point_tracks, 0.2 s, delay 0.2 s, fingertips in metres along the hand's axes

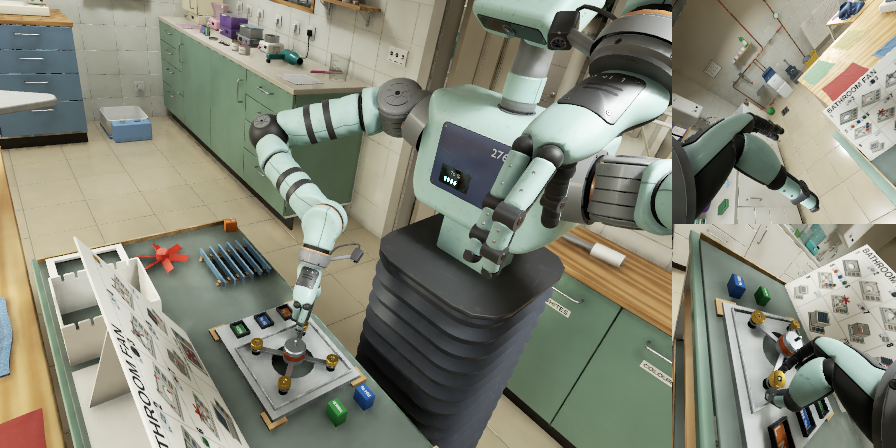R -65 193 863, -15 85 51, -30 46 -84, 14, tips 13 21 104, 14 58 105, 6 38 53. L 130 6 309, -14 85 50, 75 -24 62, 81, tips 13 10 103, 18 -89 104, 3 -90 105. Base. Camera 1512, 14 -85 -51
0: (309.2, 273.2, 0.801)
1: (305.2, 315.7, 0.877)
2: (298.9, 326.9, 0.849)
3 thumb: (0.013, 0.021, 0.104)
4 index: (0.014, 0.058, 0.105)
5 middle: (0.006, 0.038, 0.053)
10: (593.4, 53.1, 0.249)
11: (551.0, 215.1, 0.340)
12: (480.3, 251.8, 0.278)
13 thumb: (0.013, 0.010, 0.103)
14 index: (0.018, -0.089, 0.104)
15 middle: (0.003, -0.090, 0.105)
base: (0.000, 0.000, 0.000)

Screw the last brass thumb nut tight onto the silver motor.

0: (308.9, 272.6, 0.801)
1: (299.4, 314.9, 0.876)
2: (305.0, 327.3, 0.849)
5 middle: (0.006, 0.037, 0.056)
10: (593.9, 53.4, 0.249)
11: (551.4, 215.4, 0.340)
12: (480.7, 252.2, 0.278)
